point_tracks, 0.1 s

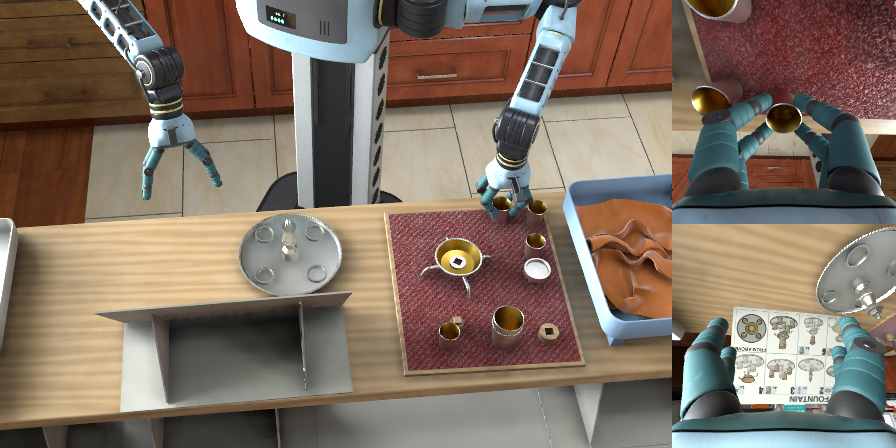R -289 -76 1750, 11 91 40, 97 -19 15, 112, tips 19 -66 131, 19 66 131, -19 66 131, -19 -66 131. L 339 -40 1919, 0 63 78, -99 8 -7, 21, tips 19 18 131, 19 -20 131, -19 -19 131, -19 20 131. Base. Camera 1525, 0 -63 -78
0: (168.5, 121.1, 1.702)
1: (145.0, 188.6, 1.740)
2: (215.1, 175.8, 1.761)
3: (0.019, -0.066, 0.131)
4: (0.019, 0.066, 0.131)
5: (-0.019, 0.066, 0.131)
6: (-0.019, -0.066, 0.131)
10: (509.1, 163.8, 1.826)
11: (490.7, 204.1, 1.918)
12: (510.3, 202.6, 1.921)
13: (0.019, 0.018, 0.131)
14: (0.019, -0.020, 0.131)
15: (-0.019, -0.019, 0.131)
16: (-0.019, 0.020, 0.131)
base: (0.000, 0.000, 0.000)

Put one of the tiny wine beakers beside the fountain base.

0: (168.5, 121.1, 1.702)
1: (145.0, 188.6, 1.740)
2: (215.2, 175.8, 1.761)
10: (509.1, 163.8, 1.826)
11: (492.6, 204.0, 1.918)
12: (508.4, 202.8, 1.920)
13: (0.019, 0.013, 0.131)
14: (0.019, -0.016, 0.131)
15: (-0.019, -0.015, 0.131)
16: (-0.019, 0.016, 0.131)
